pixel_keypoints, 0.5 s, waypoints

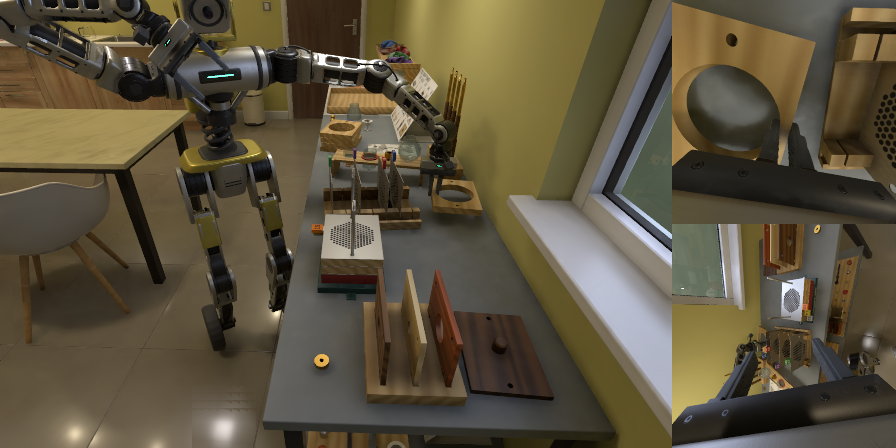R -284 -327 841, 72 64 28, -69 70 17, 75. L 330 -108 1250, -1 84 55, -99 -9 12, 13. Base. Camera 653, 0 -84 -55

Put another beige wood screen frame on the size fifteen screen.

R331224500388261500362309500 L585365399577421404584422405 B500500500
